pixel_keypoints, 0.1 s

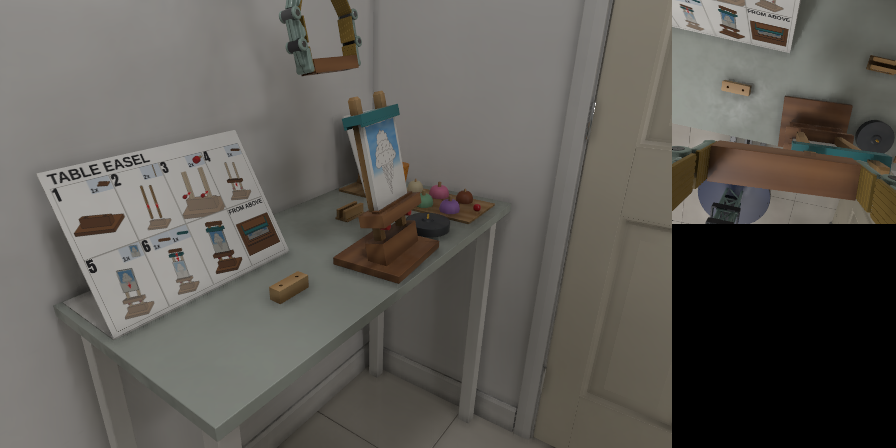R -12 -300 896, 18 95 26, 57 -32 76, 139. Camera 486, -2 -92 -39

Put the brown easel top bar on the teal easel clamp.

R494160528485264534527256522
